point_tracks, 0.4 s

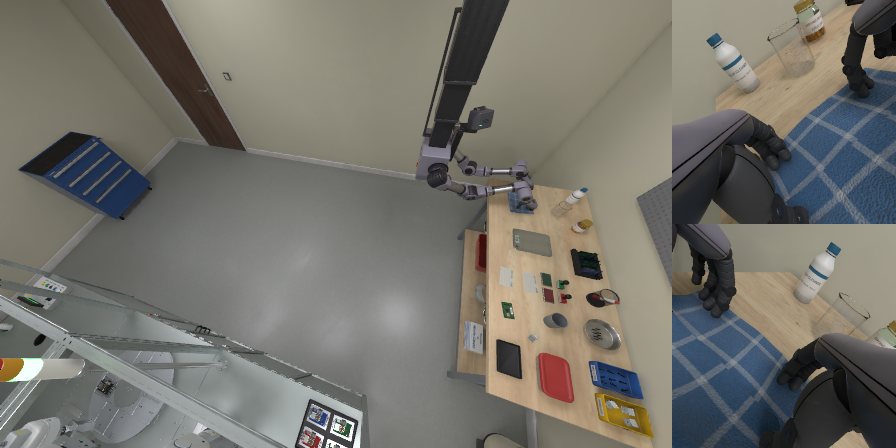R 1374 -122 1646, 11 44 89, 99 -2 -11, 53, tips 15 14 124, 24 81 125, 5 83 125, -11 40 66, -27 38 60. L 1423 -257 1722, 7 59 81, -89 -33 32, 49, tips 15 -15 124, 23 -80 126, 5 -79 125, -14 -81 122, -35 -80 109. Base. Camera 1594, -11 -52 -85
0: (533.0, 197.5, 1.539)
1: (516.6, 206.5, 1.650)
2: (527.4, 206.2, 1.641)
3: (0.015, 0.014, 0.124)
4: (0.024, 0.081, 0.125)
5: (0.005, 0.083, 0.125)
6: (-0.011, 0.040, 0.066)
7: (-0.027, 0.038, 0.060)
10: (530.0, 177.9, 1.625)
11: (515.0, 188.4, 1.733)
12: (525.4, 190.9, 1.711)
13: (0.015, -0.015, 0.124)
14: (0.023, -0.080, 0.126)
15: (0.005, -0.079, 0.125)
16: (-0.014, -0.081, 0.122)
17: (-0.035, -0.080, 0.109)
base: (0.000, 0.000, 0.000)

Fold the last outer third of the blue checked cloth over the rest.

0: (531.8, 197.5, 1.543)
1: (514.7, 206.5, 1.654)
2: (526.9, 206.2, 1.645)
3: (0.015, 0.009, 0.124)
4: (0.024, 0.083, 0.125)
5: (0.005, 0.087, 0.125)
10: (528.8, 178.0, 1.628)
11: (512.7, 188.1, 1.738)
12: (525.4, 191.2, 1.712)
13: (0.015, -0.006, 0.124)
14: (0.024, -0.083, 0.125)
15: (0.005, -0.088, 0.125)
16: (-0.014, -0.083, 0.122)
17: (-0.036, -0.083, 0.109)
